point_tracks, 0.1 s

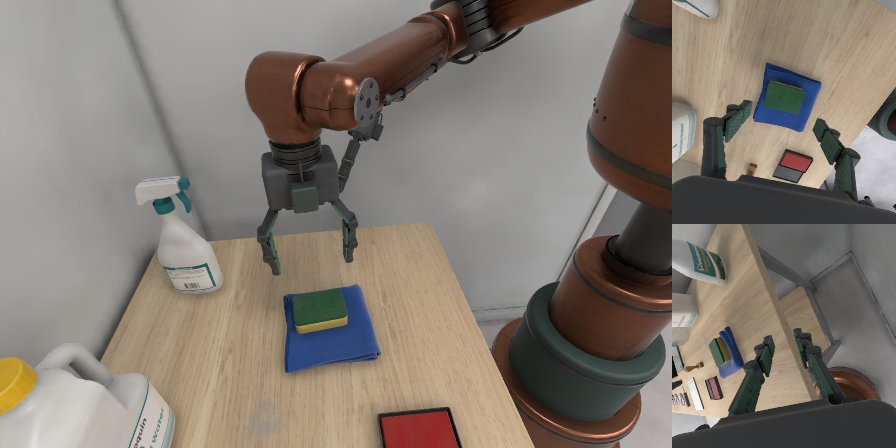R 11 -104 860, -36 91 19, 11 -17 98, 36. L -39 55 552, 6 78 62, 98 -16 11, 105. Camera 1459, -5 -78 -62
0: (356.7, 135.6, 0.836)
1: (338.1, 182.2, 0.832)
2: (340.2, 181.1, 0.887)
10: (302.3, 195.5, 0.477)
11: (348.9, 250.8, 0.559)
12: (272.2, 264.0, 0.545)

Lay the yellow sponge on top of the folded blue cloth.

done
